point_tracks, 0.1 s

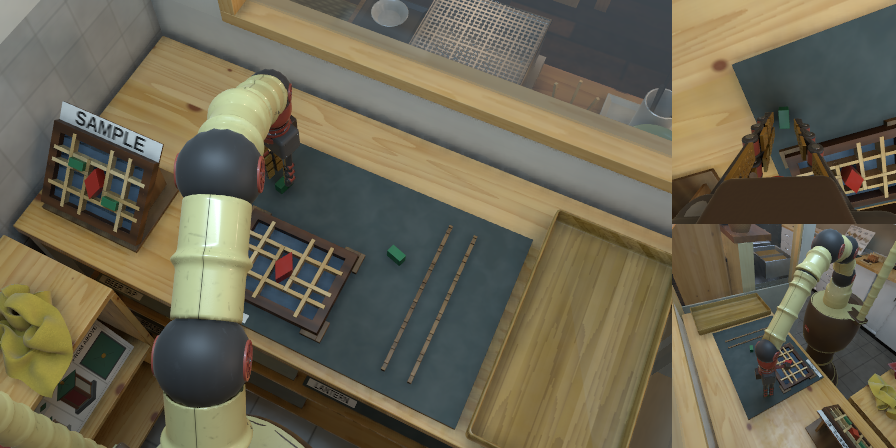R -117 -111 1490, 1 45 89, 74 60 -31, 32. Camera 1352, -2 -45 -89
0: (275.4, 140.3, 1.383)
1: (271.7, 164.6, 1.498)
2: (289.1, 178.5, 1.481)

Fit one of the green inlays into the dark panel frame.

0: (275.6, 142.5, 1.389)
1: (271.9, 166.2, 1.504)
2: (289.3, 180.0, 1.488)
